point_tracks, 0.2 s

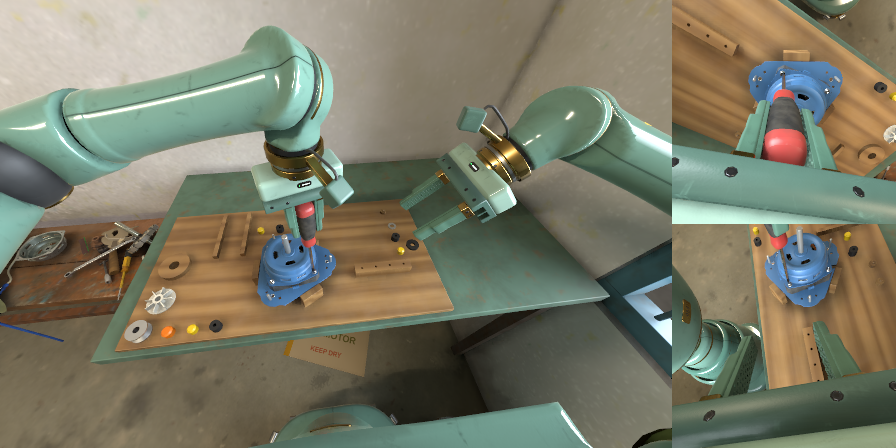R 131 -12 372, -70 53 47, -12 -75 66, 58. L -50 3 376, 0 65 76, -91 31 -27, 29. Base. Camera 520, 0 -66 -75
0: (488.2, 169.1, 0.315)
1: (422.9, 234.0, 0.346)
2: (406.3, 199.7, 0.398)
10: (296.1, 163.9, 0.285)
11: (291.1, 229.4, 0.370)
12: (318.8, 220.4, 0.383)
base: (0.000, 0.000, 0.000)

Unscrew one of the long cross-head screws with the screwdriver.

0: (488.4, 169.2, 0.315)
1: (423.1, 234.0, 0.347)
2: (406.4, 199.8, 0.398)
10: (296.8, 162.9, 0.286)
11: (299.9, 223.4, 0.378)
12: (311.8, 224.4, 0.376)
